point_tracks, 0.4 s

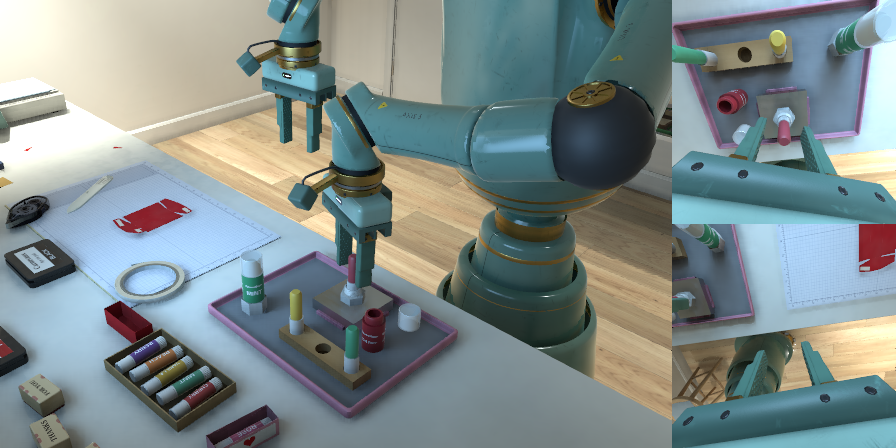R -58 -133 1011, -1 87 49, -76 -32 56, 48. L 24 58 871, -2 87 50, -42 -46 78, 48. Camera 1297, 1 -87 -50
0: (297.1, 62.3, 0.952)
1: (314.4, 143.6, 0.992)
2: (283.0, 132.9, 1.029)
10: (355.4, 186.3, 0.812)
11: (341.9, 253.3, 0.898)
12: (364.1, 278.8, 0.844)

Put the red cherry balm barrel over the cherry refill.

0: (297.1, 62.3, 0.952)
1: (314.4, 143.7, 0.992)
2: (283.0, 132.9, 1.029)
10: (355.6, 181.7, 0.808)
11: (342.0, 249.3, 0.895)
12: (364.4, 274.7, 0.841)
